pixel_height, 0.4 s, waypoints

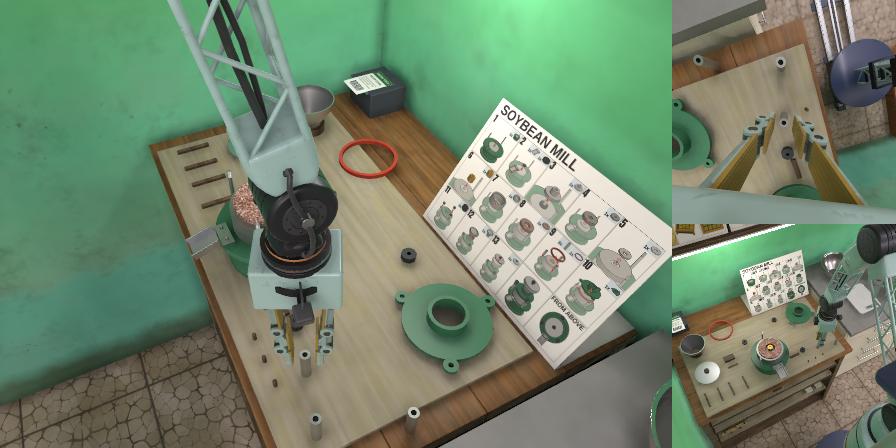R -50 745 443, 0 100 0, -100 0 0, 36. Base. Camera 835, 0 72 70, 100 0 0

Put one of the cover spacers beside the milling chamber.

R304352076500500500500 B500500500
